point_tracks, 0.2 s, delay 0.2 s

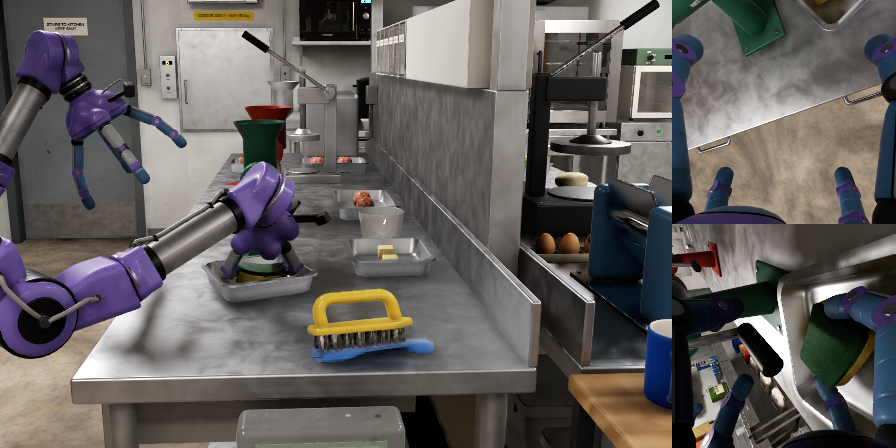R -148 41 1398, -12 33 94, -65 68 -33, 114, tips 0 -67 179, 67 0 179, 0 67 179, -67 0 179. L -411 -109 1456, 49 80 35, 39 16 -91, 195, tips 0 110 179, 110 0 179, 0 -110 179, -110 0 179. Camera 1308, 0 -98 -22
0: (260.8, 223.5, 1.286)
1: (282.6, 220.5, 1.420)
2: (235.6, 268.0, 1.377)
3: (0.000, -0.067, 0.179)
4: (0.067, 0.000, 0.179)
5: (0.000, 0.067, 0.179)
6: (-0.067, 0.000, 0.179)
10: (97.9, 119.9, 1.415)
11: (141.1, 174.8, 1.359)
12: (127.2, 165.4, 1.554)
13: (0.000, 0.110, 0.179)
14: (0.110, 0.000, 0.179)
15: (0.000, -0.110, 0.179)
16: (-0.110, 0.000, 0.179)

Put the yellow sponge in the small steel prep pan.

0: (260.5, 228.2, 1.297)
1: (281.8, 225.4, 1.431)
2: (236.4, 271.5, 1.388)
3: (0.000, -0.067, 0.178)
4: (0.064, 0.003, 0.179)
5: (0.002, 0.064, 0.179)
10: (98.0, 119.9, 1.415)
11: (141.2, 174.7, 1.358)
12: (127.3, 165.5, 1.554)
